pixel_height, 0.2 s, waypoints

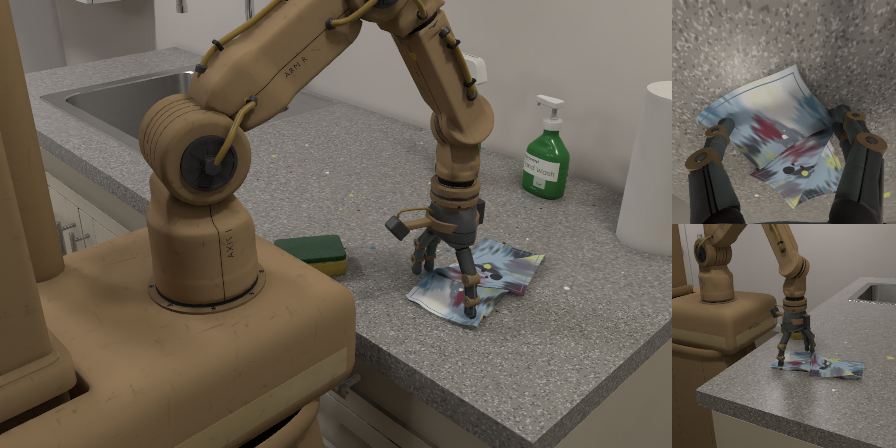R 144 488 763, -1 100 2, -42 -2 91, 98, tips 0 -57 122, 10 55 123, -10 55 123. Camera 505, 0 46 89, 100 0 0

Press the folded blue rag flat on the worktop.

R447273034500502501494t500505501i500497500m500496500
